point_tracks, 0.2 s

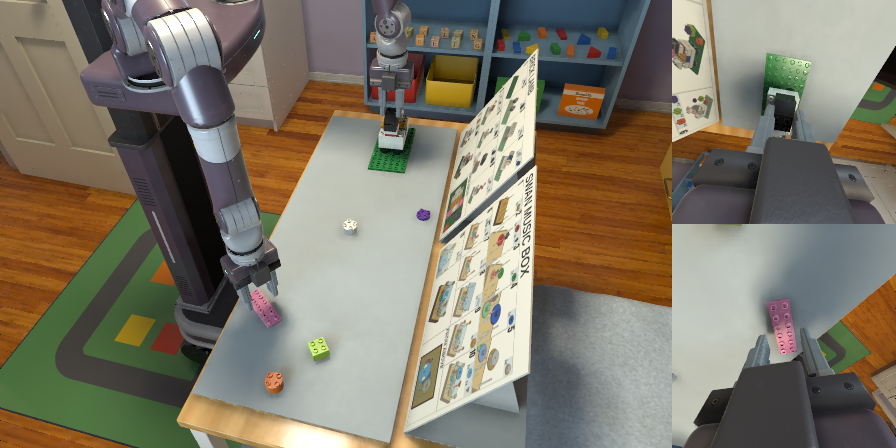R -149 139 1036, 7 71 70, -81 45 -38, 46. L 135 -279 1293, 6 71 71, -97 -14 22, 28. Base. Camera 873, -6 -71 -70
0: (247.5, 252.9, 0.952)
1: (273.1, 286.0, 1.049)
2: (244.0, 302.6, 1.024)
10: (391.1, 63.4, 1.209)
11: (380.5, 107.7, 1.298)
12: (399.9, 109.5, 1.288)
base: (0.000, 0.000, 0.000)

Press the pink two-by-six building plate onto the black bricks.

0: (247.5, 252.9, 0.953)
1: (273.1, 286.0, 1.049)
2: (244.0, 302.6, 1.024)
10: (391.2, 65.2, 1.212)
11: (386.2, 109.8, 1.299)
12: (394.3, 110.6, 1.294)
